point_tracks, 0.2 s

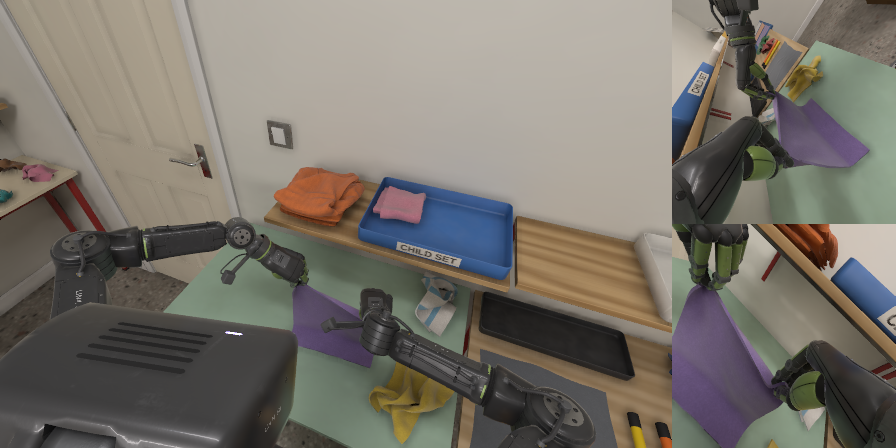R 80 236 848, 2 57 82, 7 -82 57, 0, tips 15 38 125, 25 49 125, 4 50 127, -12 47 121, -28 49 110. L -115 165 893, 11 54 84, -92 -26 29, 0, tips 9 -52 122, 18 -43 123, 4 -56 128, -12 -46 120, -28 -49 109. Base. Camera 923, 0 -75 -67
0: (368.9, 295.9, 0.749)
1: (365.9, 317.6, 0.842)
2: (366.0, 310.0, 0.854)
3: (0.015, 0.038, 0.125)
4: (0.025, 0.049, 0.125)
5: (0.004, 0.050, 0.127)
6: (-0.012, 0.047, 0.121)
7: (-0.028, 0.049, 0.110)
10: (282.3, 264.2, 0.793)
11: (289.9, 282.0, 0.896)
12: (296.3, 284.2, 0.890)
13: (0.009, -0.052, 0.122)
14: (0.018, -0.043, 0.123)
15: (0.004, -0.056, 0.128)
16: (-0.012, -0.046, 0.120)
17: (-0.028, -0.049, 0.109)
base: (0.000, 0.000, 0.000)

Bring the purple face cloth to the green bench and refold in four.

0: (370.2, 298.0, 0.769)
1: (366.8, 317.8, 0.864)
2: (367.0, 310.4, 0.874)
3: (0.017, 0.062, 0.115)
4: (0.020, 0.037, 0.120)
5: (0.005, 0.041, 0.123)
10: (284.0, 268.6, 0.810)
11: (292.3, 282.9, 0.917)
12: (298.8, 285.2, 0.911)
13: (0.017, -0.067, 0.115)
14: (0.020, -0.036, 0.119)
15: (0.005, -0.043, 0.122)
17: (-0.027, -0.049, 0.109)
